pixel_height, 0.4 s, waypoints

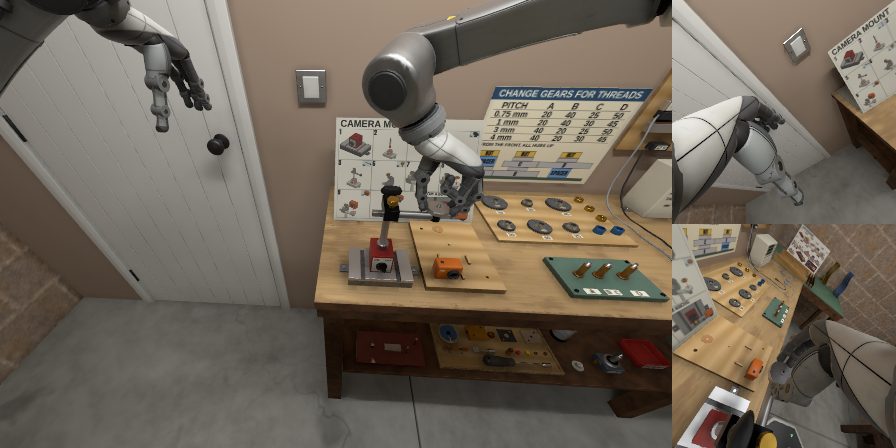R 189 268 376, -1 100 0, 99 1 -12, 35, tips 14 25 134, 26 77 135, 6 77 135, -11 47 60. L -262 131 460, 0 100 0, -5 0 -100, 104, tips 9 10 133, 25 -112 135, 7 -113 135, -11 -113 131. Base. Camera 485, 0 64 77, 100 0 0

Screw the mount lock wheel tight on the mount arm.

R437204215499607499485t500510498i499495499m500493498r500500500 L185111354500500500500 B500500500
